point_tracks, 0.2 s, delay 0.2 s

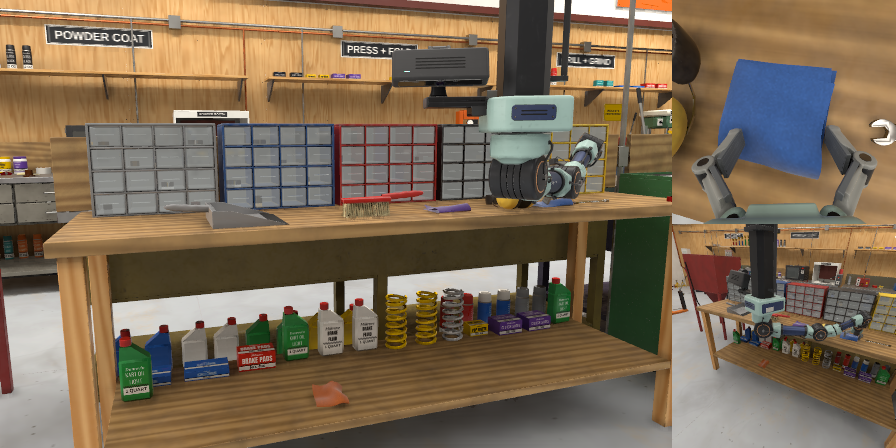R 787 -75 1877, -29 81 51, 86 -1 51, 96. Base. Camera 1132, -1 -99 -15
0: (570.7, 173.6, 1.817)
1: (543.0, 202.2, 1.848)
2: (563.8, 202.4, 1.907)
base: (0.000, 0.000, 0.000)

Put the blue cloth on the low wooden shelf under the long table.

0: (570.4, 174.1, 1.816)
1: (543.8, 202.7, 1.849)
2: (562.3, 203.0, 1.902)
